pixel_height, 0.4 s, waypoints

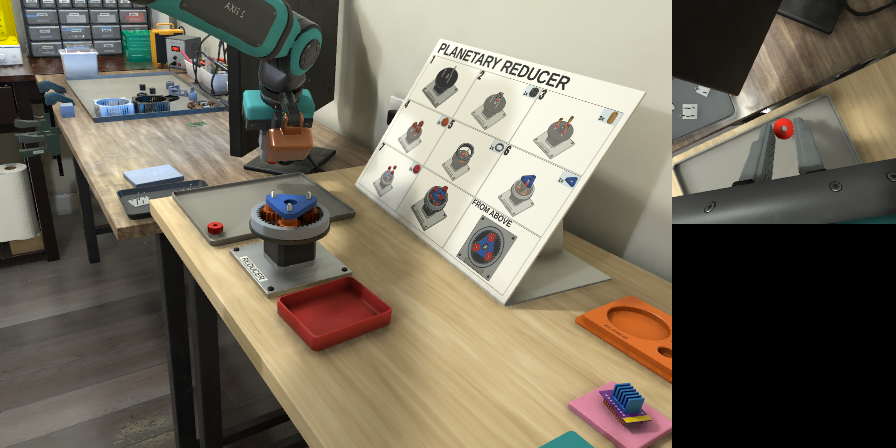R -95 328 959, -13 91 39, 95 0 31, 21. Camera 394, 2 43 90, 100 -5 0

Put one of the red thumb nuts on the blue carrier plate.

R274133106500484500479
